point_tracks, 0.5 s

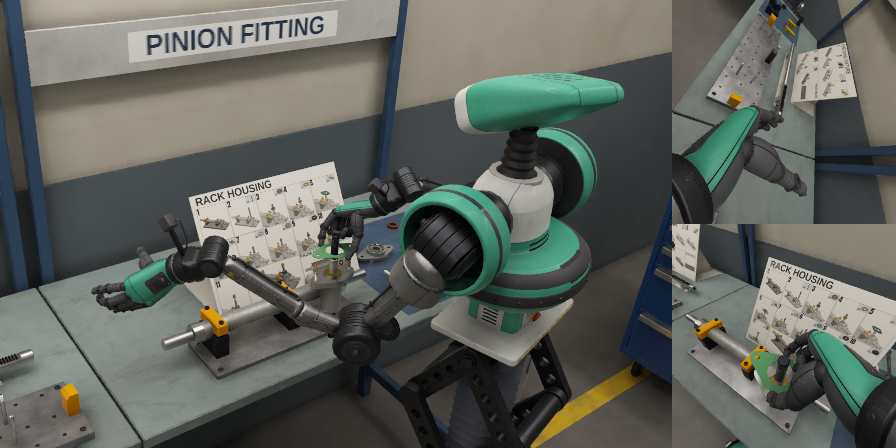R -2 55 1716, -36 93 10, -78 -36 51, 42, tips 15 7 124, 15 85 125, 6 44 72, -10 40 64, -21 39 58. L -425 95 1483, -66 -14 74, 60 -68 41, 96, tips 15 12 123, 21 -106 124, 4 -106 125, -13 -107 122, -28 -104 102. Base. Camera 1091, 8 -87 -49
0: (353.6, 198.0, 1.704)
1: (345.0, 252.2, 1.700)
2: (323.8, 241.9, 1.732)
3: (0.015, 0.007, 0.124)
4: (0.015, 0.085, 0.125)
5: (0.006, 0.044, 0.072)
6: (-0.010, 0.040, 0.064)
7: (-0.021, 0.039, 0.058)
10: (148.1, 282.9, 1.394)
11: (140.2, 250.4, 1.507)
12: (97.7, 292.3, 1.459)
13: (0.015, 0.012, 0.123)
14: (0.021, -0.106, 0.124)
15: (0.004, -0.106, 0.125)
16: (-0.013, -0.107, 0.122)
17: (-0.028, -0.104, 0.102)
base: (0.000, 0.000, 0.000)

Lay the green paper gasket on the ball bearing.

0: (352.4, 210.3, 1.720)
1: (343.2, 263.7, 1.717)
2: (323.5, 253.9, 1.747)
3: (0.015, 0.010, 0.124)
4: (0.015, 0.083, 0.125)
5: (0.006, 0.044, 0.073)
10: (148.1, 283.0, 1.394)
11: (140.1, 250.5, 1.507)
12: (97.6, 292.4, 1.459)
